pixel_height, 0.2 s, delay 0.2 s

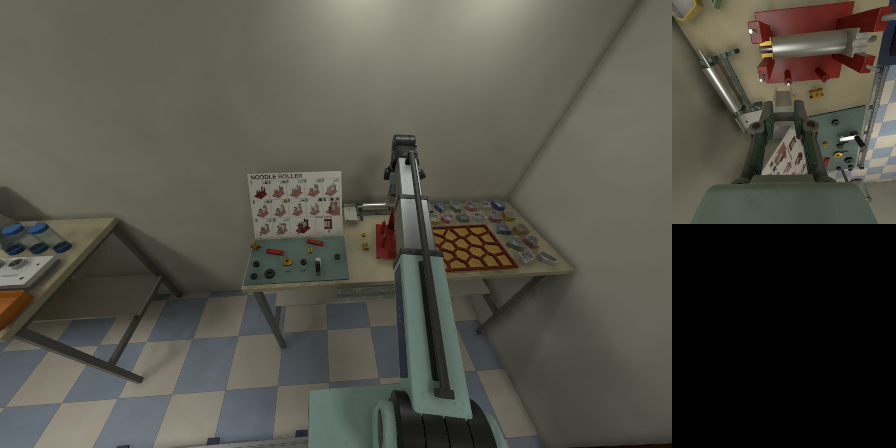R 233 572 756, -1 100 0, -16 0 -99, 23. Base. Camera 791, 0 69 72, 100 0 0

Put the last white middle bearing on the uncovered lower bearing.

R403197200500494499490
